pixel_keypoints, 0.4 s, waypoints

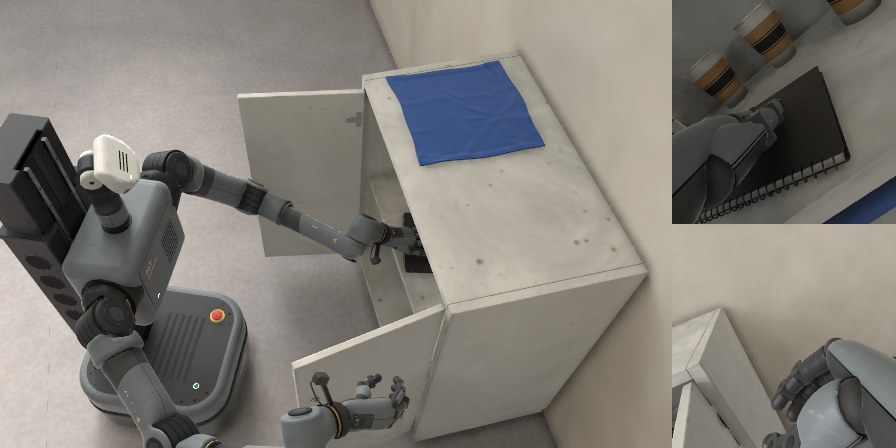R 99 314 1282, 29 -32 90, 94 26 -21, 21, tips 17 28 123, 25 66 125, 6 66 124, -14 66 121. L 211 95 1950, 16 53 84, -95 30 -1, 30, tips 58 -103 74, 34 -144 95, 6 -156 97, -22 -146 96. Camera 2112, 0 -58 -82

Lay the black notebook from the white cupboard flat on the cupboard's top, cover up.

R535788501541731501557739502t500500500i500499500m500500500r500500500 L565523513561555512573549512t500500500i500502502m500505506r500501502
